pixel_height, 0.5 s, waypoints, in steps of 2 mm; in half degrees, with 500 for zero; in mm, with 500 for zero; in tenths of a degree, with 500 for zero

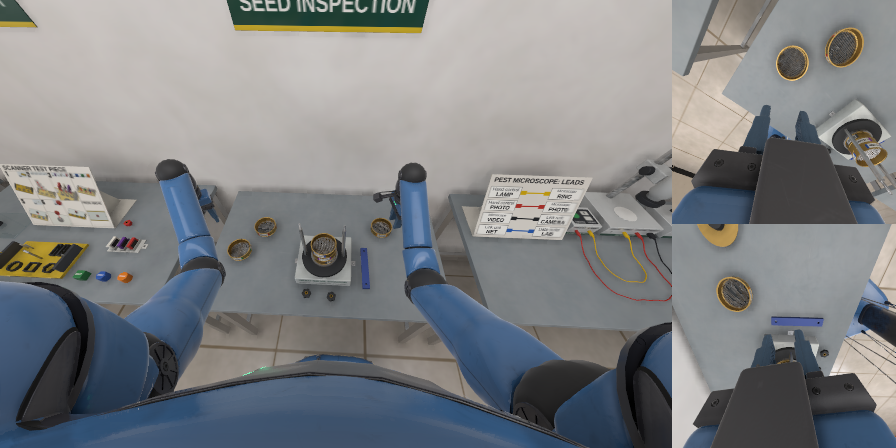R 222 673 499, 0 100 0, 20 0 -98, 30. L -461 652 488, 0 100 0, 89 0 46, 38. Base. Camera 1722, 0 81 59, 100 0 0

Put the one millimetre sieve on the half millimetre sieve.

R397191547500506500500 L196212547500483501493 B500500500
